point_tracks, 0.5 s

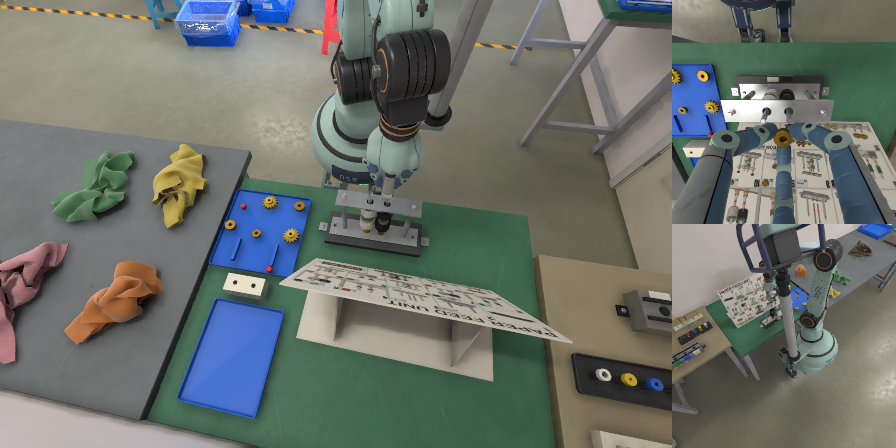R 100 -74 603, 3 48 88, 76 56 -33, 17, tips 0 -17 146, 14 7 146, -14 8 147. Base. Camera 1484, -3 -48 -88
0: (394.8, 140.9, 0.497)
1: (378.6, 179.8, 0.609)
2: (394.0, 189.7, 0.597)
3: (0.000, -0.017, 0.146)
4: (0.014, 0.007, 0.146)
5: (-0.014, 0.008, 0.147)
base: (0.000, 0.000, 0.000)

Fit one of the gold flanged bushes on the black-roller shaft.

0: (398.2, 147.2, 0.513)
1: (384.8, 185.9, 0.622)
2: (393.8, 191.7, 0.615)
3: (0.000, -0.011, 0.144)
4: (0.008, 0.003, 0.143)
5: (-0.007, 0.002, 0.143)
